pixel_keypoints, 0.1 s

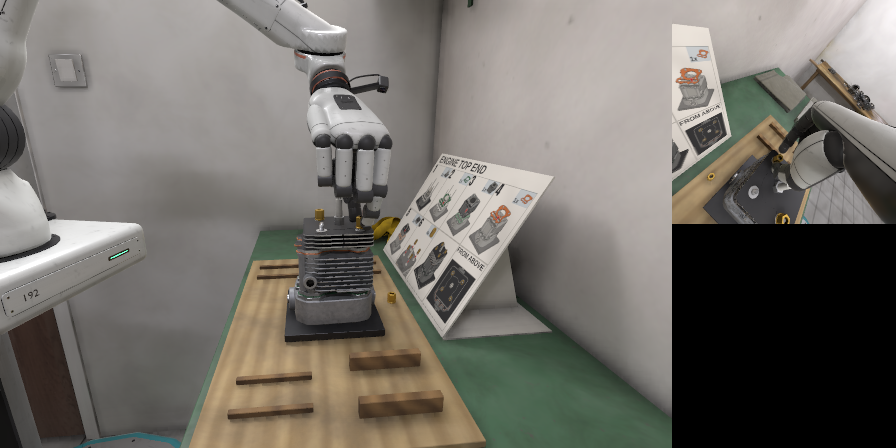R 39 -16 549, 0 96 28, 33 26 -91, 8, tips 22 45 176, 22 88 178, 9 62 104, -14 57 91, -31 56 83. Base. Camera 1144, -1 -96 -28

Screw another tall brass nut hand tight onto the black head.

R525365503520479506528486499t500500500i500499500m500500502r500500502l501499501
